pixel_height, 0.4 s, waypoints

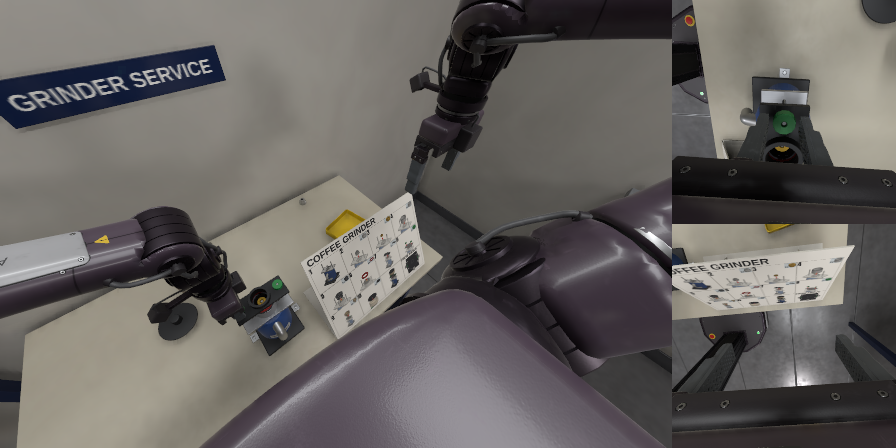R 192 287 366, 0 100 0, 79 0 62, 110. L -232 528 180, 0 100 0, -60 0 80, 32. Base. Camera 751, 0 77 64, 100 0 0

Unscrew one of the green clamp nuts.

R430174464500500500500 L235307227500610499500 B500500500
